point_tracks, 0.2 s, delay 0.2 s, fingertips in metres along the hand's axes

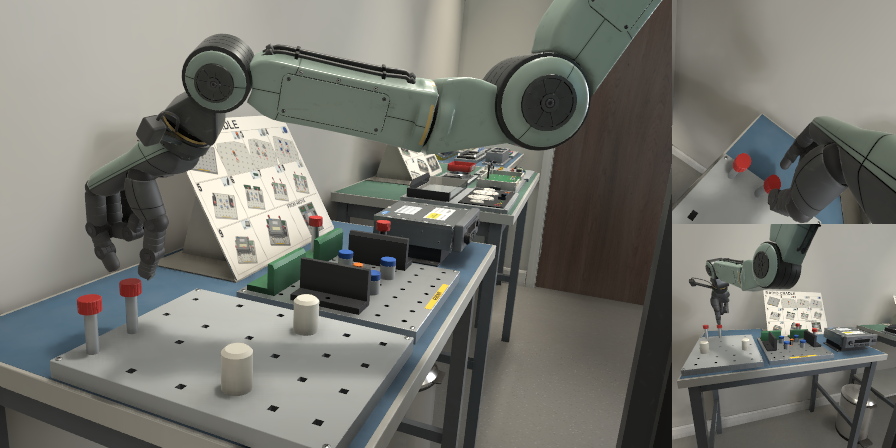R -255 46 672, -5 97 25, -91 -15 38, 19, tips 19 29 148, 20 83 150, 8 52 90, -13 48 80. Base. Camera 1157, 5 -97 -24
0: (123.5, 163.5, 0.643)
1: (140.0, 263.1, 0.665)
2: (115.7, 257.6, 0.680)
3 thumb: (0.019, 0.029, 0.148)
4 index: (0.020, 0.083, 0.150)
5 middle: (0.008, 0.052, 0.090)
6 ring: (-0.013, 0.048, 0.080)
base: (0.000, 0.000, 0.000)

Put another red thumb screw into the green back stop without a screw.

0: (123.5, 183.7, 0.649)
1: (139.2, 281.4, 0.671)
2: (118.3, 276.5, 0.685)
3 thumb: (0.019, 0.033, 0.148)
4 index: (0.020, 0.078, 0.150)
base: (0.000, 0.000, 0.001)
